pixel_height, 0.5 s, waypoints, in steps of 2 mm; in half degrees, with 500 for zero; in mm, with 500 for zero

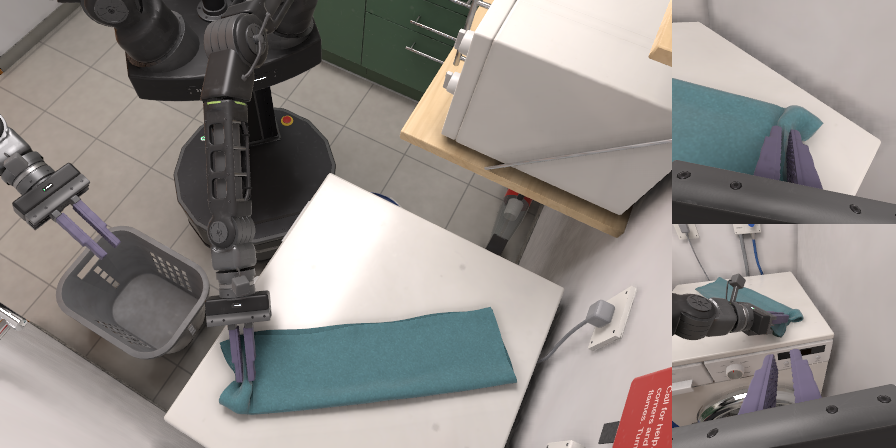R -386 797 347, 68 47 -56, -56 -16 -81, 18. L -152 939 159, 10 47 -88, -99 0 -11, 9. Camera 1810, 1 90 44, 100 -1 0

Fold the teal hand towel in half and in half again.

R105246506 L242371441501500511496
